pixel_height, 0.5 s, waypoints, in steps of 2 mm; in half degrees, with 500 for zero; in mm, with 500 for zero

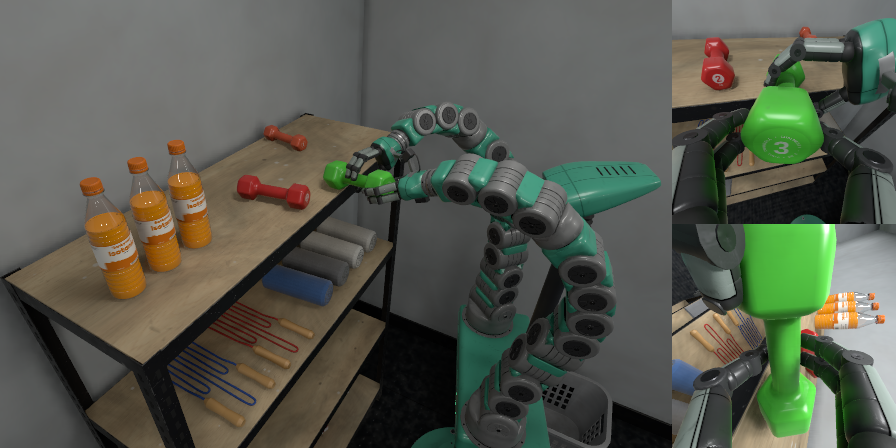R 52 518 958, -69 42 -59, -39 -90 -18, 28, tips 0 -23 145, 12 22 147, -12 22 147. L 108 512 909, -65 44 62, 70 1 72, 61, tips 0 39 145, 12 -44 147, -12 -34 147. Camera 2061, 0 56 83, 100 0 0

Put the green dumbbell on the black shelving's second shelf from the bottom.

R356178774500500500480t500518494i500486496m500486496 L380187776501500500485t500469491i500526496m500525494
